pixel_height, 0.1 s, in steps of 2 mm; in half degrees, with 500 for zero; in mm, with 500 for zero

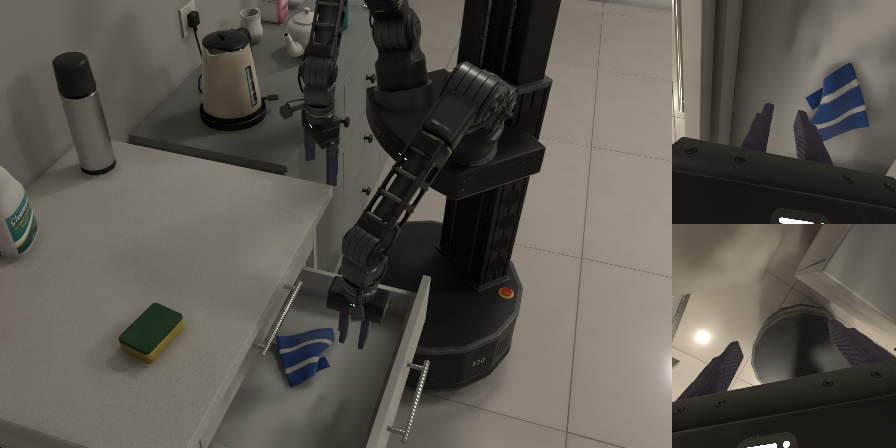R -34 979 1349, 0 100 0, -45 0 89, 110. L 37 1072 893, -6 100 4, -94 -7 32, 28. Camera 1807, 0 65 76, 100 0 0

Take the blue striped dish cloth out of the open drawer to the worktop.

L340348348499499501500
